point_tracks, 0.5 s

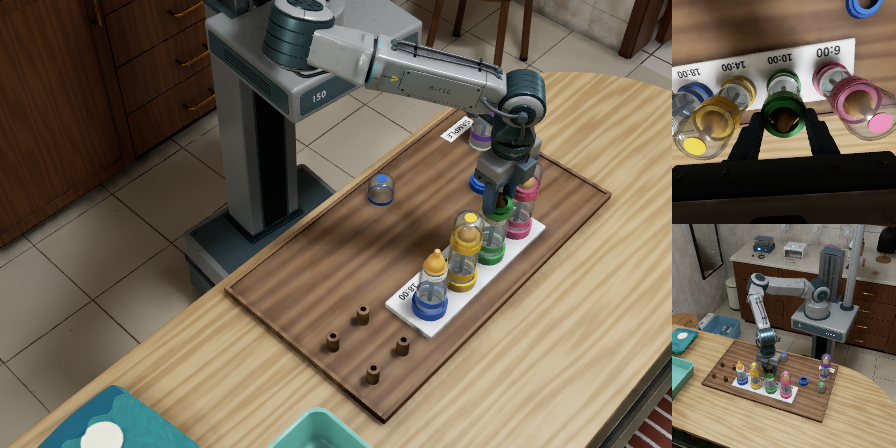R 278 -43 1483, -1 65 76, 73 -51 46, 43. Base. Camera 1260, 1 -65 -76
0: (509.6, 146.9, 1.392)
1: (486.1, 207.1, 1.468)
2: (510.0, 188.4, 1.497)
base: (0.000, 0.000, 0.000)

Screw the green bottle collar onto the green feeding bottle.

0: (508.7, 151.3, 1.400)
1: (487.3, 209.3, 1.478)
2: (507.1, 193.8, 1.502)
